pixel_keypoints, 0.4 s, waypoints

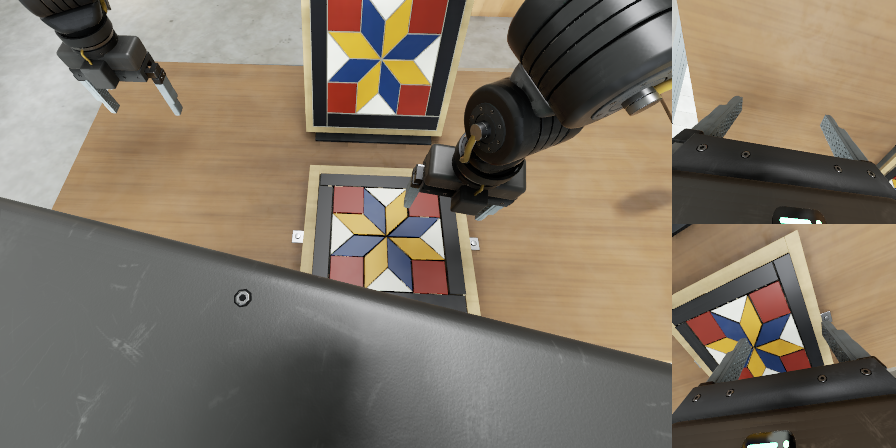R 167 -28 466, 1 33 94, 98 18 -7, 100. L -354 -218 558, 0 41 91, 100 4 -2, 110. Base. Head 14 66. Camera 508, 0 -41 -91

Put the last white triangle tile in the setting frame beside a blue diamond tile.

R716393517623444516708473506 L262231500 B500500500
